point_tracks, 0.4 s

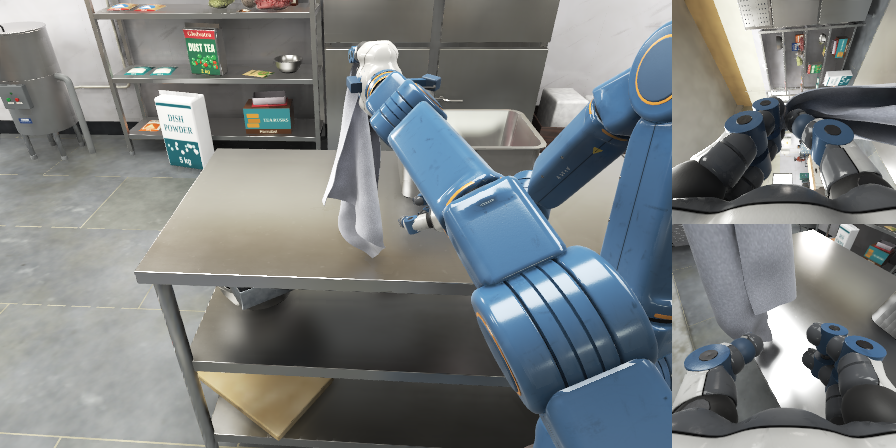R 158 -19 888, -68 9 73, 62 -45 64, 39, tips 0 -32 116, 15 30 117, -15 30 117. L 47 -253 731, -19 -58 79, 1 81 59, 0, tips 0 13 117, 15 -8 120, -15 -10 120. Camera 635, -2 -83 -56
0: (472.7, 205.8, 0.801)
1: (408.9, 219.8, 0.869)
2: (424.6, 206.3, 0.907)
3: (0.000, -0.032, 0.116)
4: (0.015, 0.030, 0.117)
5: (-0.015, 0.030, 0.117)
10: (385.2, 90.0, 0.636)
11: (364.4, 70.0, 0.737)
12: (364.7, 57.2, 0.726)
13: (0.000, 0.013, 0.117)
14: (0.015, -0.008, 0.120)
15: (-0.015, -0.010, 0.120)

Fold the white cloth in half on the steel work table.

0: (464.6, 211.6, 0.787)
1: (402.1, 222.5, 0.863)
2: (420.7, 209.9, 0.897)
10: (385.1, 90.1, 0.636)
11: (364.4, 69.9, 0.737)
12: (364.8, 57.2, 0.725)
13: (0.000, -0.012, 0.096)
14: (0.015, 0.012, 0.106)
15: (-0.015, 0.013, 0.105)
